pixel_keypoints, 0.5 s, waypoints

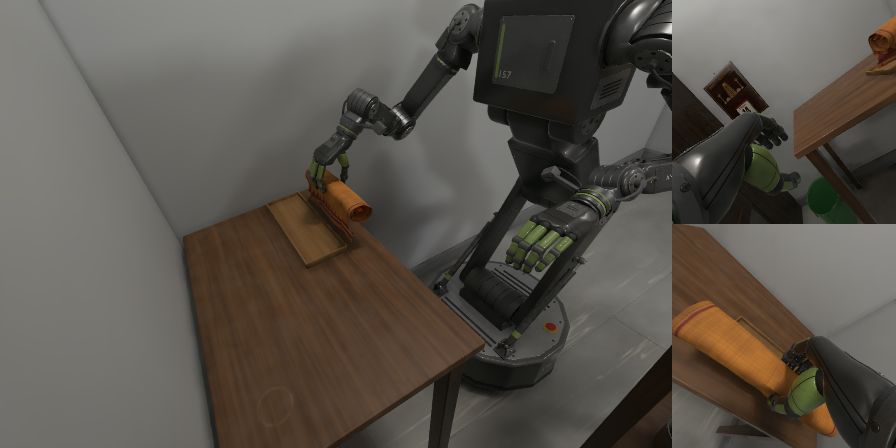R -11 -108 863, 2 80 61, -87 31 -38, 44, tips 16 15 125, 21 75 125, 4 74 126, -13 73 122, -28 71 109. L 357 70 597, -38 87 32, 80 14 59, 52, tips 15 -13 125, 21 -80 125, 4 -80 126, -13 -81 122, -28 -83 109. Base. Camera 549, -14 -79 -60

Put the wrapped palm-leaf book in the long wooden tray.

R491376547499432540485438547t501517497i500490499m500495499r500498500l500500500 L723470500693555503675551497t500501500i500500500m500500500r500500500l500500500 B500500500
